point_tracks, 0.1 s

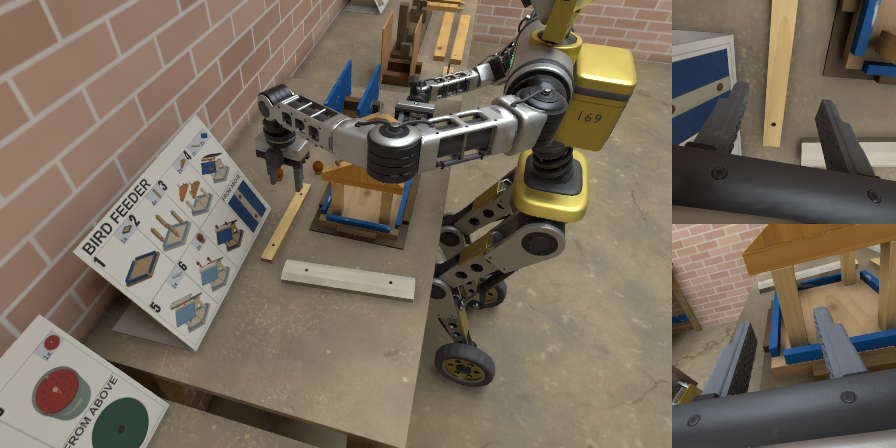R 203 -258 1197, -28 70 -66, -96 -20 20, 48. L -117 -99 1013, 1 69 72, 91 29 -29, 56. Base. Camera 794, 0 -69 -72
0: (414.5, 107.6, 1.276)
1: (419.9, 132.1, 1.190)
2: (395.7, 128.3, 1.204)
10: (280.1, 138.7, 0.927)
11: (299.6, 185.4, 1.002)
12: (271.4, 177.0, 1.024)
base: (0.000, 0.000, 0.000)

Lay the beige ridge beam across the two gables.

0: (414.6, 107.6, 1.276)
1: (420.0, 132.1, 1.190)
2: (395.8, 128.3, 1.204)
10: (280.2, 154.8, 0.954)
11: (299.4, 198.1, 1.033)
12: (270.5, 191.6, 1.049)
